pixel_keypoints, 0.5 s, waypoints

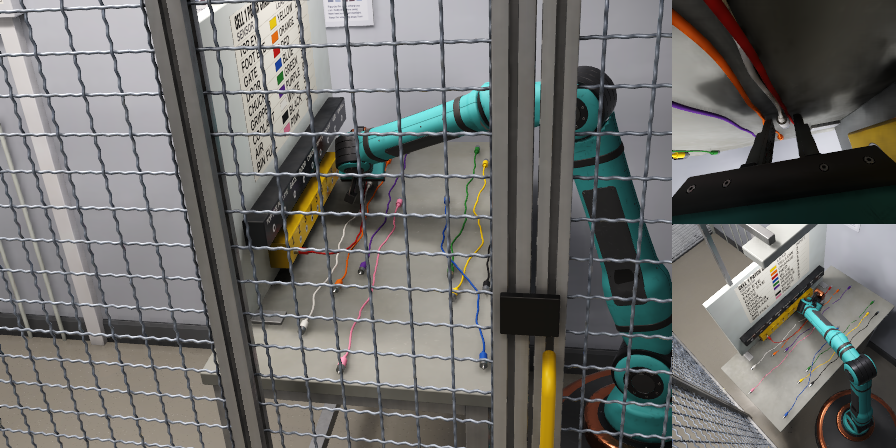R 85 -110 2090, 20 25 95, -98 0 21, 27. Camera 901, -9 -88 -47

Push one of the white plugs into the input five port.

R524411499535432500527433498
